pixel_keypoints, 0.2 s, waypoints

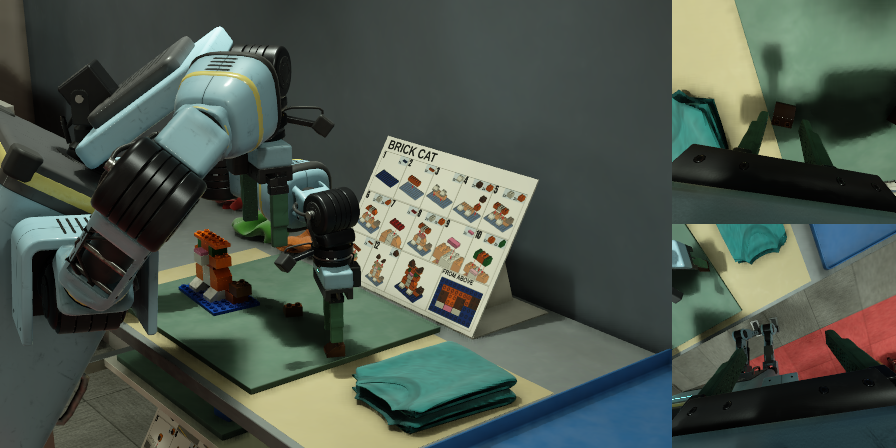R -97 0 1514, 2 95 31, 38 28 -88, 110. L -4 176 1879, 2 95 32, -19 -31 93, 44. Base. Camera 1613, -1 -95 -31

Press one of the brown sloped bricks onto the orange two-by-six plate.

R425370500 L495555501493644500500666500 B500500500
